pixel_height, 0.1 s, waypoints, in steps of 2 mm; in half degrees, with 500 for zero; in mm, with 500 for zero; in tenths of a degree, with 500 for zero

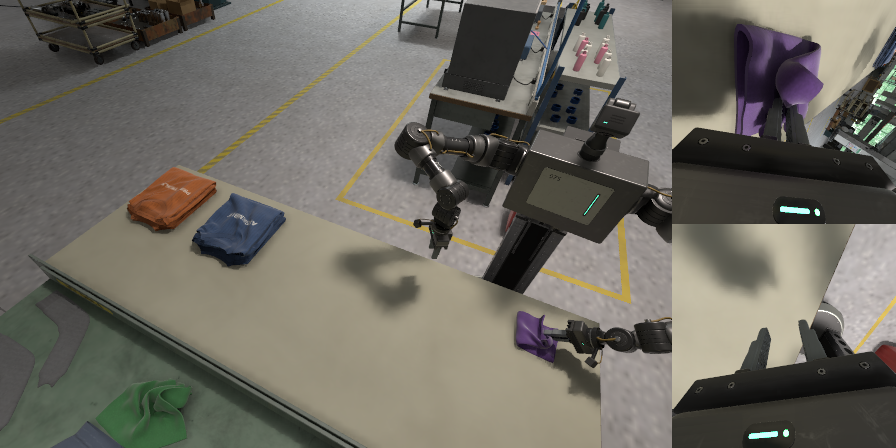R 391 1044 872, 0 100 0, -1 0 100, 40. L 769 1155 586, -61 67 42, -55 -74 38, 8. Base. Camera 2016, 1 72 70, 100 -2 0

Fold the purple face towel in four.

R432250486500500500500 L549335429503500505501 B499500500
